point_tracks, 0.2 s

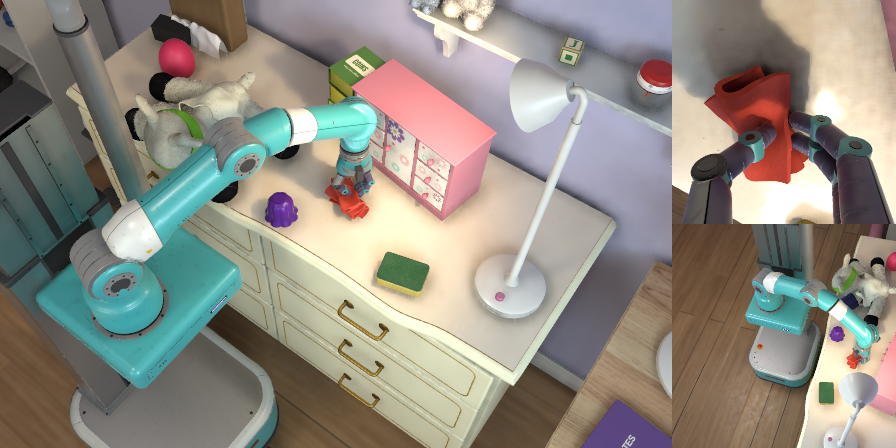R 38 -74 1533, 1 56 83, 96 -23 15, 10, tips 0 -13 122, 10 11 123, -10 10 123. Camera 2062, -1 -56 -83
0: (353.3, 153.7, 1.433)
1: (346.1, 190.6, 1.530)
2: (359.1, 187.5, 1.535)
3: (0.000, -0.013, 0.122)
4: (0.010, 0.011, 0.123)
5: (-0.010, 0.010, 0.123)

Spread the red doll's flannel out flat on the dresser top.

0: (353.4, 153.8, 1.433)
1: (348.3, 190.2, 1.531)
2: (357.1, 188.1, 1.534)
3: (0.000, 0.005, 0.114)
4: (0.010, -0.002, 0.117)
5: (-0.010, -0.004, 0.117)
